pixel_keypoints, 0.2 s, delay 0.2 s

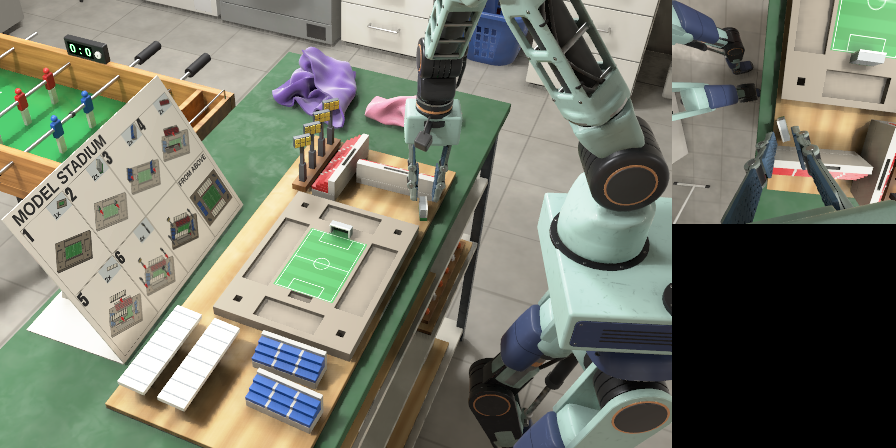R 168 -67 1477, -1 74 67, -100 -2 2, 28. Base. Camera 1016, 0 -74 -67

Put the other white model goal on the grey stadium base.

R592373502599449502574448502 B500500500
